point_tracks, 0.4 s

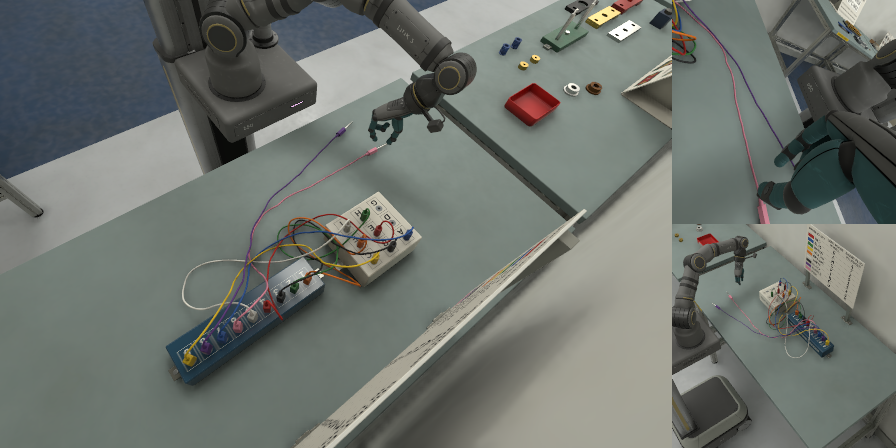R 108 -198 819, -4 51 86, -97 -24 10, 11, tips 13 23 104, 13 56 106, 5 37 62. Base. Camera 747, 10 -48 -87
0: (390.6, 95.4, 0.716)
1: (387.8, 139.3, 0.818)
2: (374.9, 136.4, 0.821)
3: (0.013, 0.023, 0.104)
4: (0.013, 0.056, 0.106)
5: (0.005, 0.037, 0.062)
base: (0.000, 0.000, 0.000)

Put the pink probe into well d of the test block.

0: (383.0, 104.2, 0.738)
1: (383.4, 137.3, 0.850)
2: (372.0, 132.2, 0.855)
4: (0.013, 0.055, 0.105)
5: (0.006, 0.036, 0.061)
